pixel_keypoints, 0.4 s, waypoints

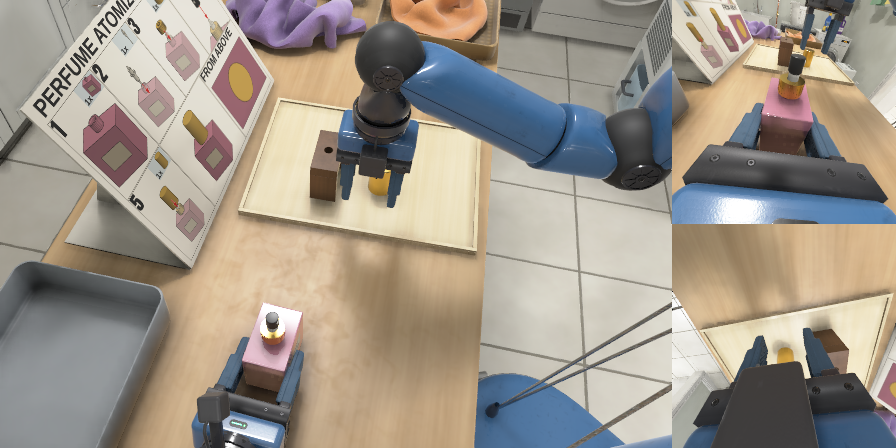R 47 -46 804, -5 60 80, -98 -17 7, 53. L -80 162 697, 22 -60 76, 97 22 -11, 56. Base. Camera 703, 5 -60 -80

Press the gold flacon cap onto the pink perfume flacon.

R556323550571423545518409545 L398833499461709501406689499 B500500500
